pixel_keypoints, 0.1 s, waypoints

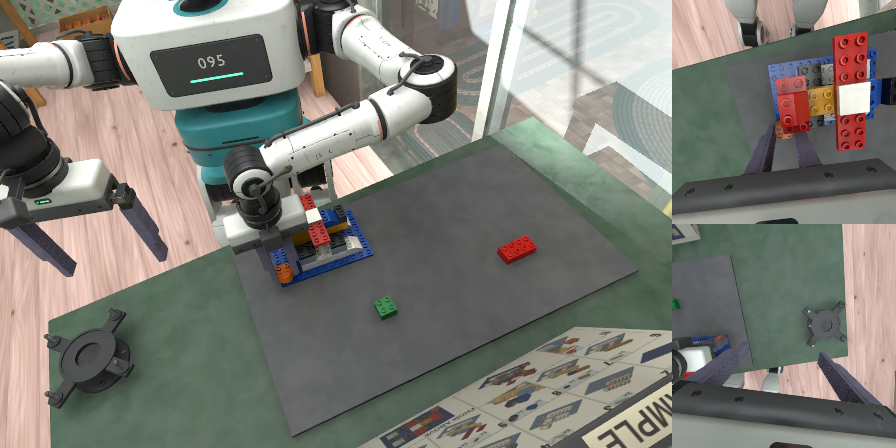R -327 51 627, 11 63 77, -99 16 0, 128. L -100 88 811, 10 63 77, 94 -32 14, 30. Base. Camera 718, -10 -63 -77

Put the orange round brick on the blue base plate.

R230469500 L434511503457563502438573504 B500500499
